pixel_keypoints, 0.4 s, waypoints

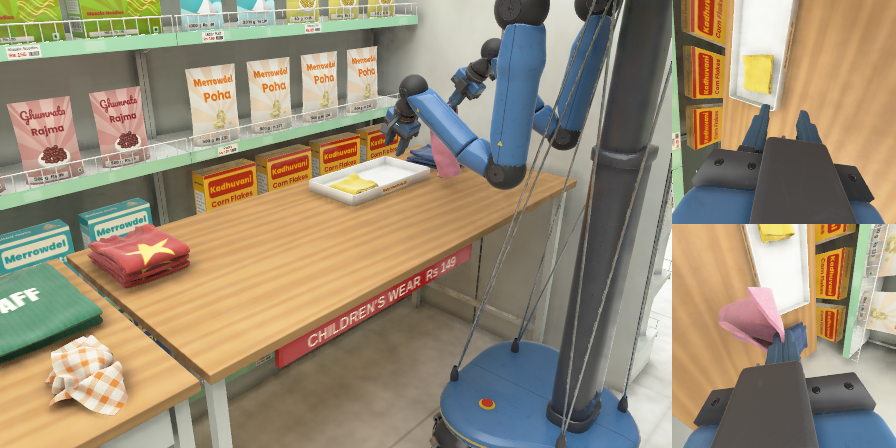R 371 -381 1799, -42 57 70, -58 -77 27, 3. L 173 -229 1635, -13 54 83, 61 70 -37, 40. Base. Camera 1454, -1 -92 -40

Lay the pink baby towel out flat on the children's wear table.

R629281487608324489606320488 L569336505565388506553368506 B500500500
